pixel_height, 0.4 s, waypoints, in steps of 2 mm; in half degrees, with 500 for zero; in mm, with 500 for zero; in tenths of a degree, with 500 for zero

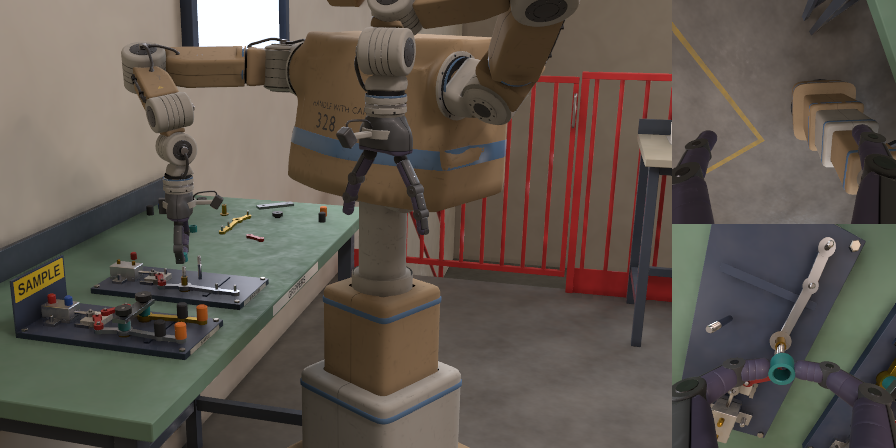R -313 537 1617, 0 100 0, 6 0 -100, 18, tips 0 -19 130, 0 15 130. L 70 320 1180, 0 100 0, -69 0 72, 126, tips 0 75 146, 0 -74 147. Base. Camera 1472, 0 27 96, 100 0 0

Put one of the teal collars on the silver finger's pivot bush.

R182269458501500507485t500502499i500496499 L383214576
